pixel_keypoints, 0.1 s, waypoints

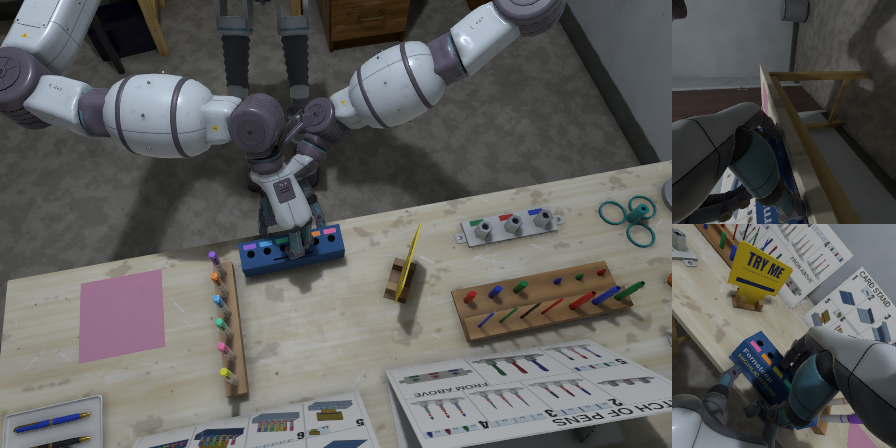R -100 7 1000, -17 42 89, 46 83 -30, 70, tips 21 13 153, 30 103 154, 6 103 154. L -101 16 1074, 16 97 16, 98 -18 10, 76, tips 22 10 151, 22 -118 155, 8 -54 93. Base. Camera 987, 1 -44 -90

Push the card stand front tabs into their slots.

R457469508443480506459531511t500500500i501496500m500500500 L445432502472506502438516504t501488503i499504500m500499499 B500500500
